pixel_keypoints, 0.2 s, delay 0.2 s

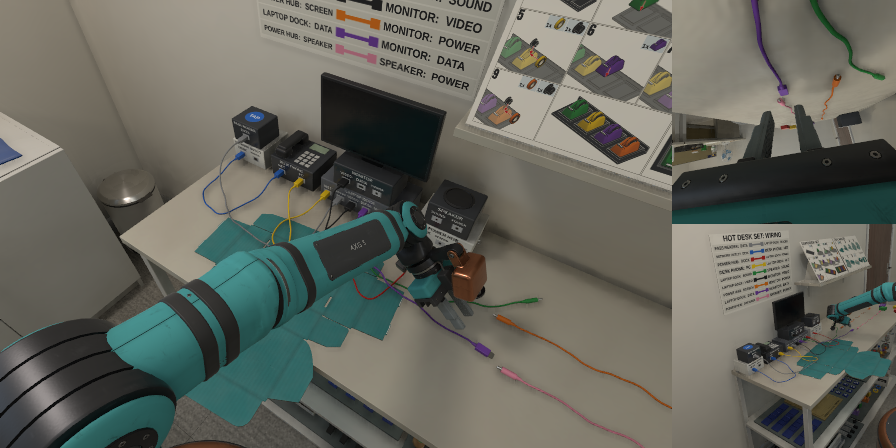R 250 184 752, 58 80 15, 63 -56 54, 27. Camera 1555, 3 -68 -73

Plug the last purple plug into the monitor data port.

R599580501
